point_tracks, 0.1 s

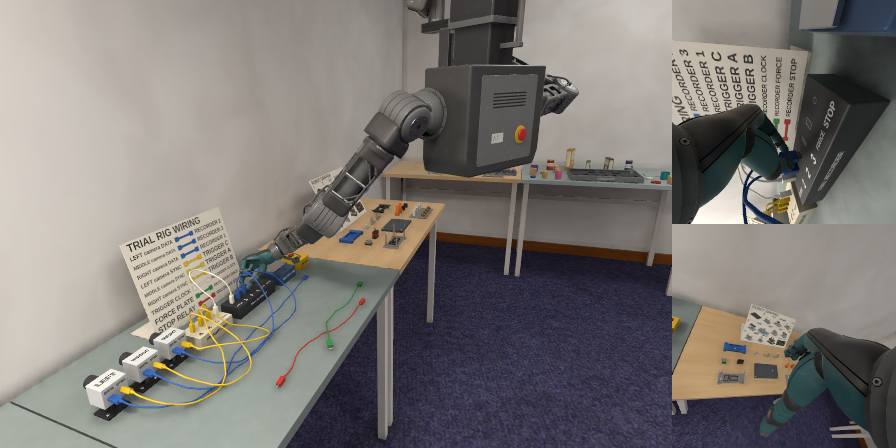R 433 -475 1620, 4 95 31, -60 -22 77, 96, tips 15 -12 123, 21 106 124, 4 106 125, -13 107 122. L -307 208 1393, -33 81 -49, 90 12 -41, 2, tips 16 -35 123, 16 -60 125, 6 -45 63, -10 -43 56. Base. Camera 681, -4 -95 -30
0: (445.9, 70.5, 1.584)
1: (456.7, 102.8, 1.576)
2: (433.1, 102.9, 1.665)
3: (0.015, -0.012, 0.123)
4: (0.021, 0.106, 0.124)
5: (0.004, 0.106, 0.125)
6: (-0.013, 0.107, 0.122)
10: (259.5, 254.4, 1.452)
11: (247.2, 284.8, 1.388)
12: (241.9, 283.5, 1.398)
13: (0.016, -0.035, 0.123)
14: (0.016, -0.060, 0.125)
15: (0.006, -0.045, 0.063)
16: (-0.010, -0.043, 0.056)
base: (0.000, 0.000, 0.000)

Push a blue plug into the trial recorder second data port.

0: (446.1, 70.6, 1.584)
1: (456.9, 102.9, 1.575)
2: (433.3, 103.0, 1.665)
10: (260.4, 256.9, 1.450)
11: (247.8, 287.4, 1.388)
12: (243.1, 286.3, 1.396)
13: (0.022, -0.073, 0.103)
14: (0.024, -0.022, 0.102)
